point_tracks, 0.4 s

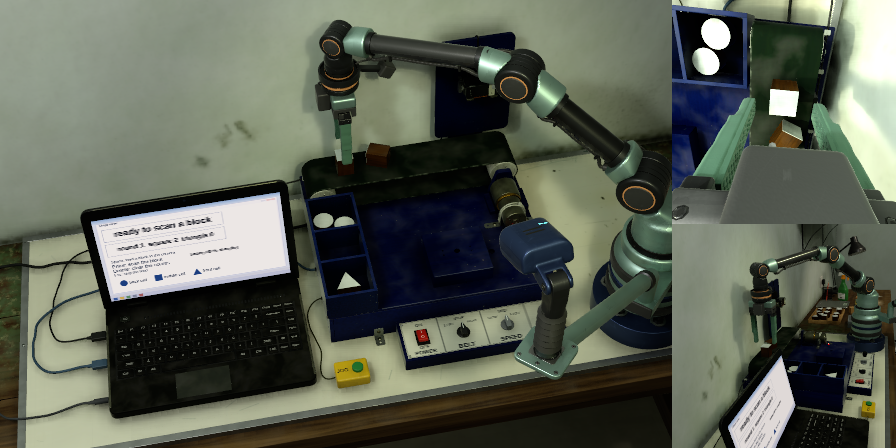R 13 -139 1962, 5 67 74, -17 -72 67, 55. Camera 1482, -5 -67 -74
0: (339.4, 91.6, 1.873)
1: (346.3, 158.3, 1.937)
2: (338.7, 129.2, 1.987)

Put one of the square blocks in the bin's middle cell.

0: (340.0, 104.6, 1.894)
1: (346.8, 170.2, 1.958)
2: (339.2, 141.1, 2.008)
